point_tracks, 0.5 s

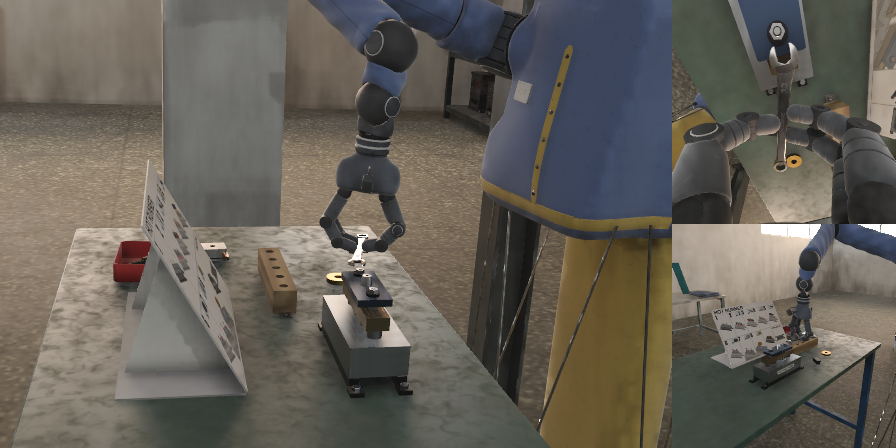R 40 46 1466, -12 95 29, -99 -15 8, 6, tips 0 -16 159, 15 12 160, -15 12 160. Base. Camera 604, 5 -96 -29
0: (366.1, 183.7, 1.431)
1: (364.6, 249.7, 1.465)
2: (350.2, 247.5, 1.467)
3: (0.000, -0.016, 0.159)
4: (0.015, 0.012, 0.160)
5: (-0.015, 0.012, 0.160)
base: (0.000, 0.000, 0.000)

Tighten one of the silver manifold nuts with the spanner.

0: (366.5, 186.3, 1.426)
1: (363.9, 252.3, 1.460)
2: (352.7, 250.7, 1.462)
3: (0.000, -0.012, 0.157)
4: (0.015, 0.009, 0.158)
5: (-0.015, 0.010, 0.159)
